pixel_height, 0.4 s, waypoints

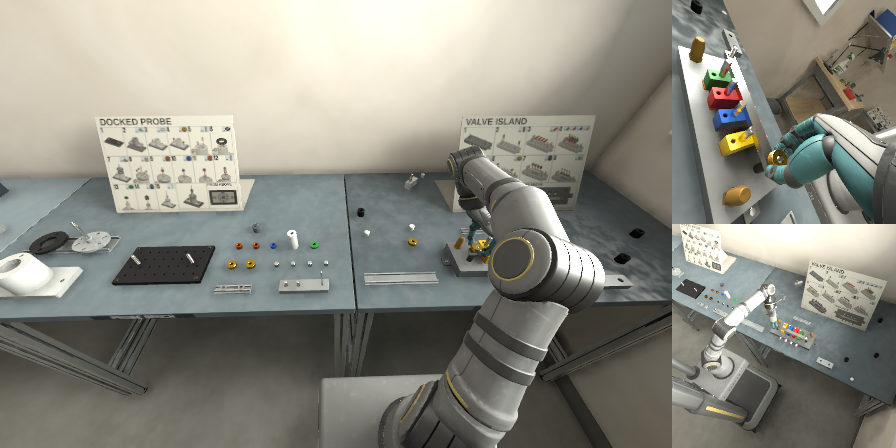R 357 469 403, 1 100 0, 52 -1 -85, 18, tips 13 22 104, 18 53 105, 4 53 105. Base. Camera 552, 0 70 72, 100 0 0

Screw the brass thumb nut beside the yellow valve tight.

R477246083500500500501t500499500i500501500m500501500 B500500500
